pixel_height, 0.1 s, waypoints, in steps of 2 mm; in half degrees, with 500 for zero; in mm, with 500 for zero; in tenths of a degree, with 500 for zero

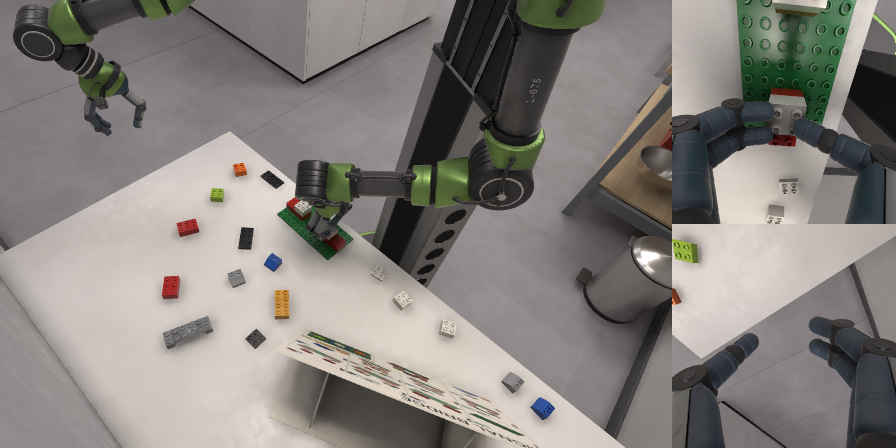R -425 665 747, 1 100 1, -94 1 -34, 46, tips 0 -33 146, 12 31 146, -12 31 146. L 72 826 603, 0 100 -1, 70 0 71, 15, tips 0 16 127, 12 -16 130, -12 -16 129. Base. Camera 1629, 9 80 60, 99 -11 0

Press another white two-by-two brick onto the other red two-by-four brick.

R120123482499501501500t500500499i500500500m500500500 L328229400499499500485t500498499i500502499m500502499 B500500500
